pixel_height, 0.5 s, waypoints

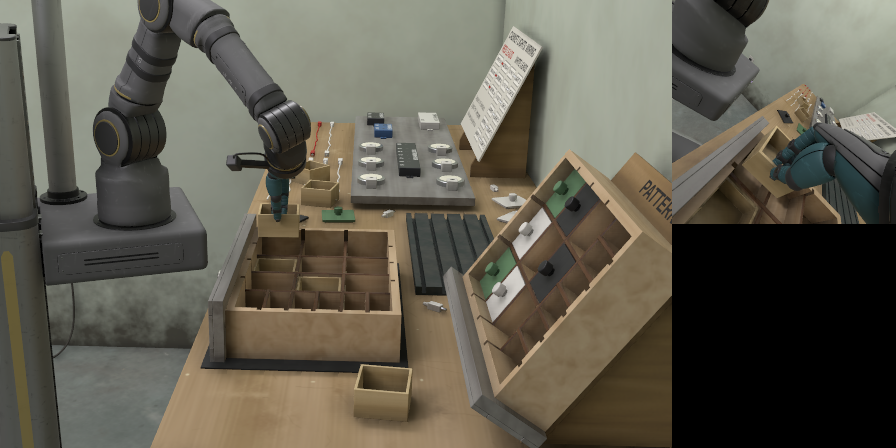R -92 464 1425, -3 99 10, 0 -10 99, 0, tips 13 35 104, 18 44 106, 4 45 105. Base. Camera 593, 0 32 95, 100 -1 0

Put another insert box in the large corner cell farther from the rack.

R277216123502507498501t505538475i497471482m501486492
